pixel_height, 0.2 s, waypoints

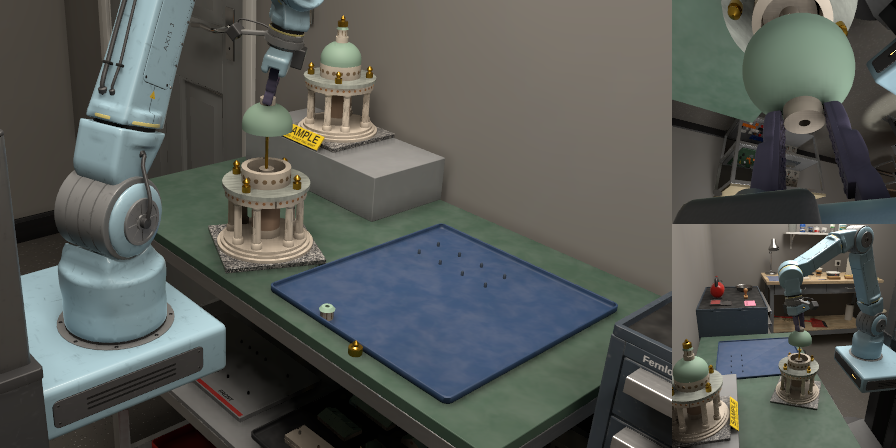R -96 425 1486, -22 97 2, -7 1 -100, 27. Camera 729, 2 42 91, 100 -5 0

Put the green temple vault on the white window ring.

R270093302499500500473
